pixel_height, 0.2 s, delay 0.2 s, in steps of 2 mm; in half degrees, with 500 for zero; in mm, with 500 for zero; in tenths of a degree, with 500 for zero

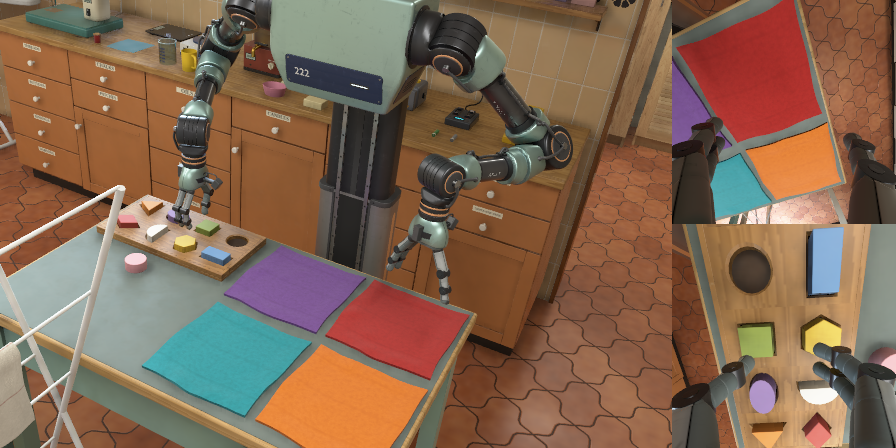R -281 912 1495, 0 100 -1, -45 -1 -89, 64, tips 0 -41 146, 12 40 147, -12 40 147. L 245 812 1146, -5 99 -10, 63 -5 -78, 126, tips 0 75 145, 12 -74 147, -12 -74 147. Base. Camera 1811, 5 52 85, 100 -9 0

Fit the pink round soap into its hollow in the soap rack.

R165226451500500500501t500500500i500500500m500500500 L418279500500500500500 B500500500
